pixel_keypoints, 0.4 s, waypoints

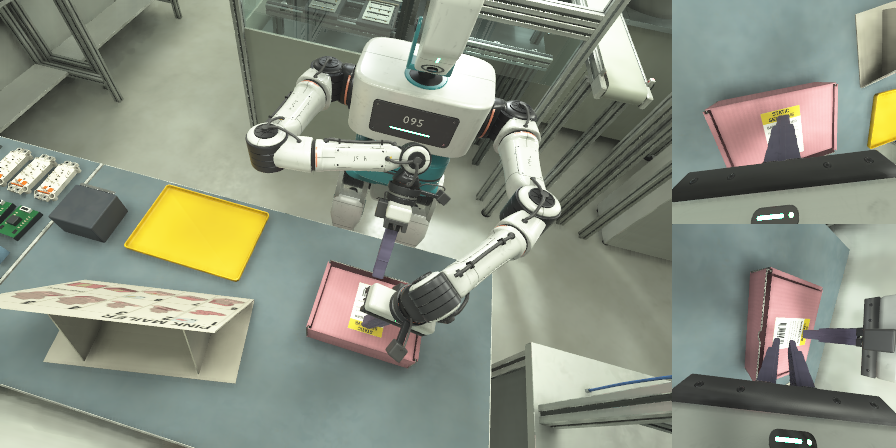R 98 105 789, -23 92 30, -16 27 -95, 16. L 72 212 755, -30 39 87, -90 -41 -13, 0. Base. Camera 1701, 8 -53 -84

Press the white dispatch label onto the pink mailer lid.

R544474558531541550531545571 L540615531521642521538650514 B500500500
